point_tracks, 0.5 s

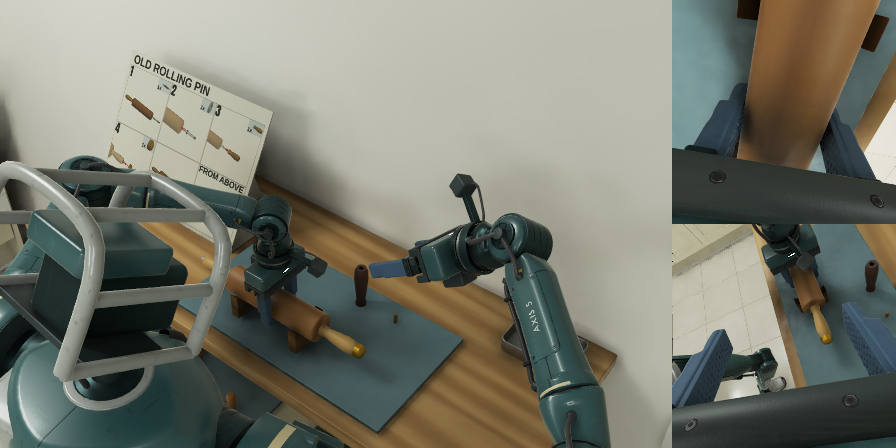R 93 49 1158, -63 13 76, 71 -30 64, 88. L -104 153 1477, 1 77 63, -63 50 -60, 54. Base. Camera 1957, -1 -78 -63
0: (464.6, 248.9, 1.066)
1: (374.8, 270.2, 1.123)
2: (425.1, 245.6, 1.193)
10: (273.7, 257.8, 1.401)
11: (264.0, 318.9, 1.455)
12: (291.2, 296.1, 1.498)
base: (0.000, 0.000, 0.000)

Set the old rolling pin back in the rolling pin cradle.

0: (464.7, 248.9, 1.066)
1: (374.9, 270.2, 1.123)
2: (425.2, 245.6, 1.193)
10: (274.6, 258.4, 1.402)
11: (259.3, 323.6, 1.448)
12: (296.1, 292.9, 1.508)
